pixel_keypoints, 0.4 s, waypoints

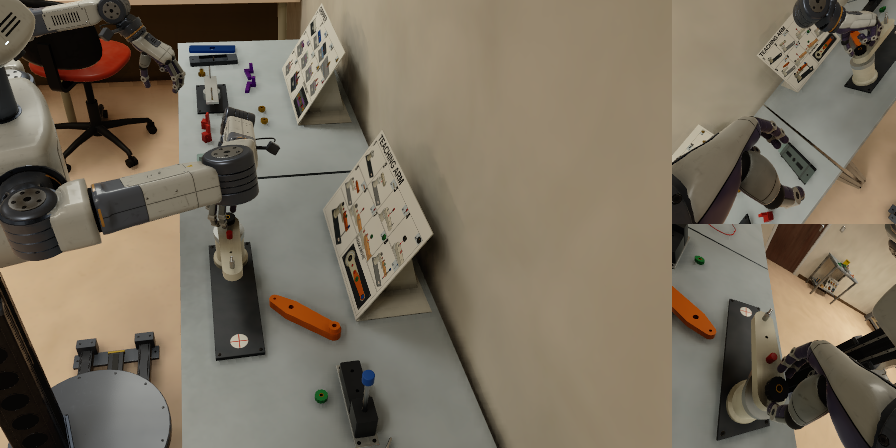R -265 -21 1471, -6 75 66, -35 60 -72, 44, tips 15 17 125, 24 76 126, 6 77 126, -10 40 66, -21 39 60. L -474 -378 1642, -6 76 65, -99 -14 8, 65, tips 15 -7 125, 24 -87 126, 7 -87 126, -10 -41 66, -22 -39 60. Base. Camera 1119, 6 -76 -65

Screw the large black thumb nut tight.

R388429504395480499387496509t500509499i500487499m500489499r500500500l500500500 L320229500312289500339295500t500500500i500500500m500499500r500500500l500500500 B500500500
